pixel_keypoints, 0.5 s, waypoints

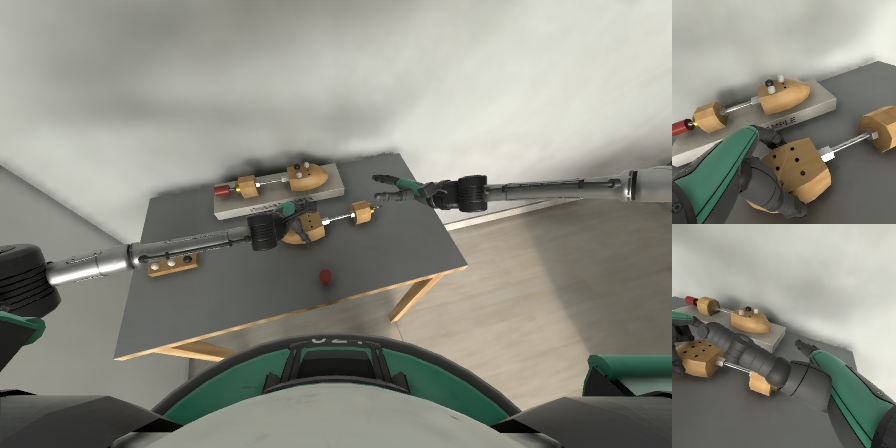R 136 -39 640, -47 56 69, -29 -83 47, 96, tips 123 19 41, 26 143 97, 4 153 102, -18 145 97, -40 123 85. L -94 7 673, 35 42 84, 31 79 -53, 77, tips 15 1 126, 24 -90 126, 7 -92 126, -11 -43 55, -22 -42 51. Base. Head 0 54. Camera 1392, 0 -55 -83

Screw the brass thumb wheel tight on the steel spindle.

R580414559554483509538438520t500500500i500502497m500499501r500500500l500500500 L444473504469520509464487498t500460498i498523499m499520498r500500500l501501501 B500500500
